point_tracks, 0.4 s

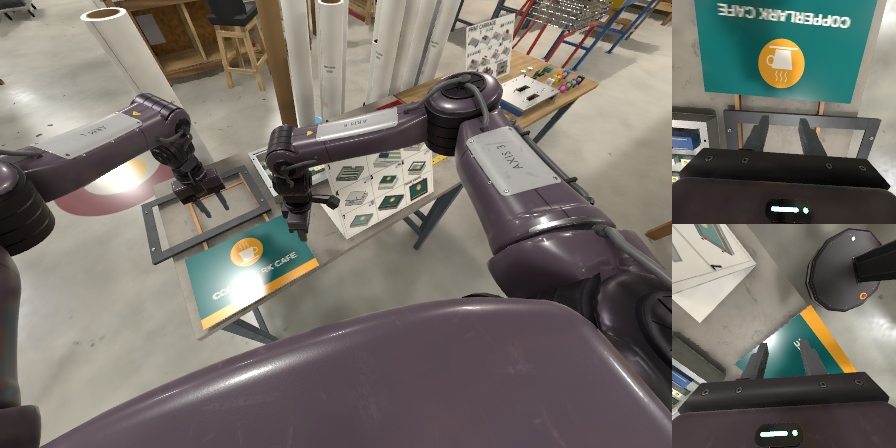R -92 17 657, 0 54 84, -4 84 -54, 45. L -355 -43 666, 5 61 79, -85 44 -28, 42. Base. Head -17 57. Camera 1576, 0 -54 -84
0: (298.2, 203.7, 0.556)
1: (305.0, 219.5, 0.674)
2: (302.4, 238.5, 0.639)
10: (193.4, 177.4, 0.572)
11: (205.1, 213.0, 0.658)
12: (226.1, 204.1, 0.675)
base: (0.000, 0.000, 0.000)
head: (-0.300, 0.998)

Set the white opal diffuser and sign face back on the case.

0: (297.3, 205.1, 0.555)
1: (303.8, 220.7, 0.673)
2: (302.2, 239.8, 0.638)
10: (194.0, 177.3, 0.573)
11: (205.6, 212.9, 0.659)
12: (226.6, 204.0, 0.676)
